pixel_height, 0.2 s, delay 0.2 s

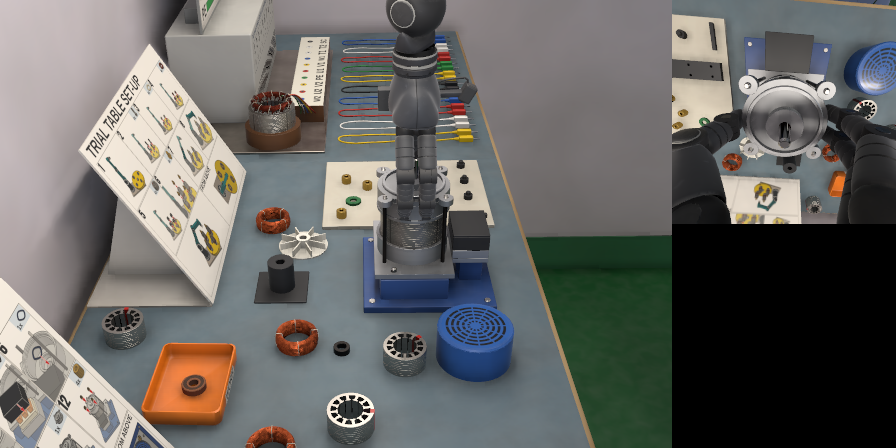R 96 565 1008, 1 100 1, -1 1 -100, 96, tips 0 -60 176, 15 59 178, -15 58 178. Base. Camera 727, -2 53 85, 100 3 0

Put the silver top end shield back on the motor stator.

R411188156500500500498t500499500i500501500m500501500 B500500500
